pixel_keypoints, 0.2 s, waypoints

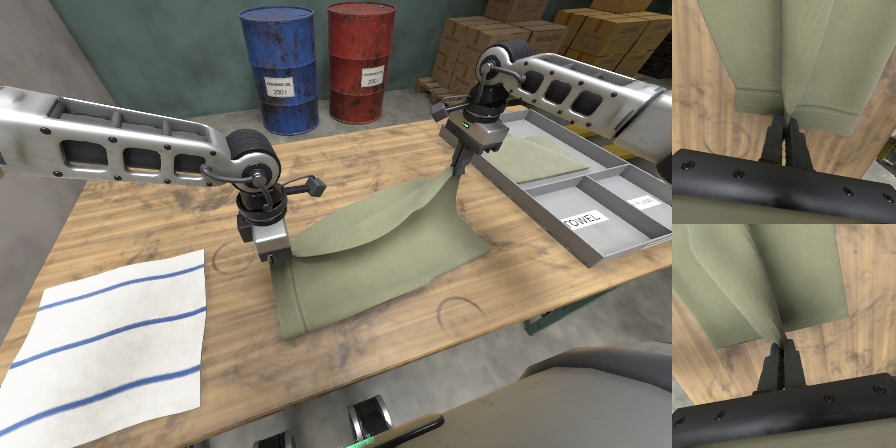R 274 -126 572, 0 66 75, -30 -72 63, 4. L -104 61 467, 0 66 75, 29 72 -63, 6. Base. Head -17 49. Camera 472, 0 -66 -75

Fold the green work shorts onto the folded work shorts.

R629351561611425556608418548 L431481544445556533442536539
